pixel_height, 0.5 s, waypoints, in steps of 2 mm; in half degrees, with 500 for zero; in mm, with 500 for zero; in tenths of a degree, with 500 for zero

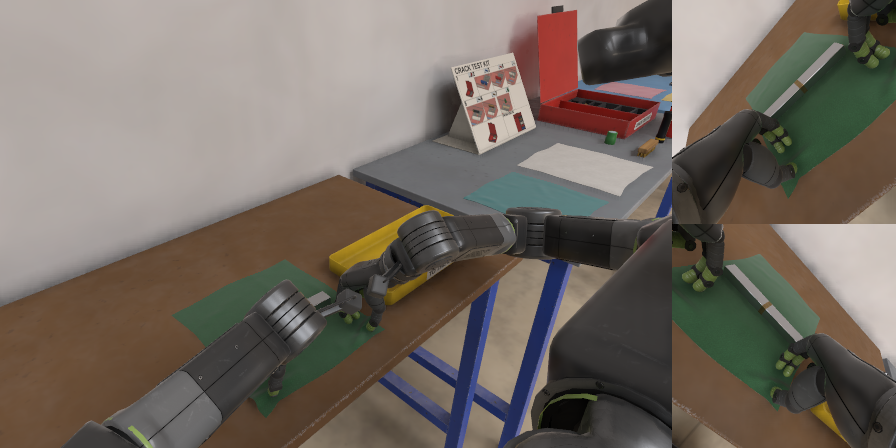R 42 538 601, 1 100 2, -79 0 61, 24, tips 15 26 124, 24 67 125, 6 64 125, -10 40 66, -21 39 59. L -105 538 470, -2 100 -2, 54 -1 -84, 24, tips 15 -27 125, 23 -67 125, 6 -63 125, -10 -40 66, -22 -39 60. Base. Camera 1353, 0 50 87, 100 0 0

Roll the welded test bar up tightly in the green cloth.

R357319406500500499484t500508500i500490500m500491500r500500499l500500500 L265377406500500500482t501490499i500508500m500509500r500500501l500500501 B500500500
